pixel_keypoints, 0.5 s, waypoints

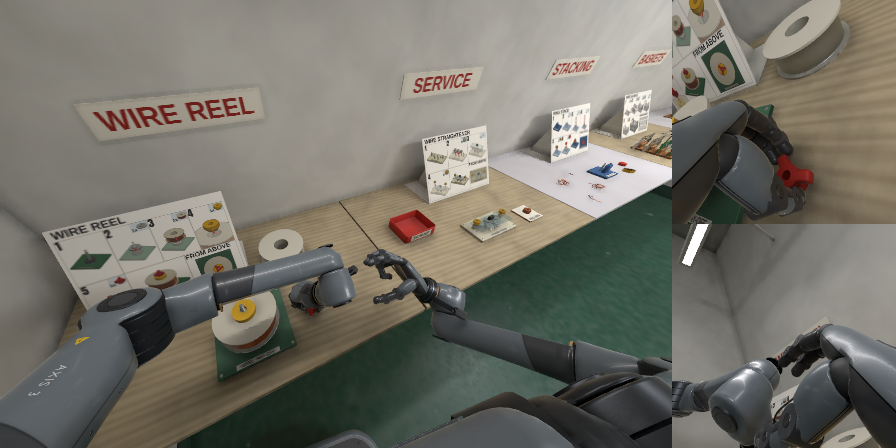R 93 134 532, -96 19 -22, -20 -98 4, 72, tips 17 2 124, 28 91 125, 6 91 124, -13 40 66. L -80 242 673, 0 74 67, 87 33 -37, 36, tips 17 -19 124, 26 -72 125, 6 -72 125, -13 -40 66. Base. Camera 656, 0 -74 -67

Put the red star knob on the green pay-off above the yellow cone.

R582565500542613500534552500t500499500i500500500m500500500r500500500 L469584500477623505467614495t501488497i500507498m500506498r500500497 B500500500
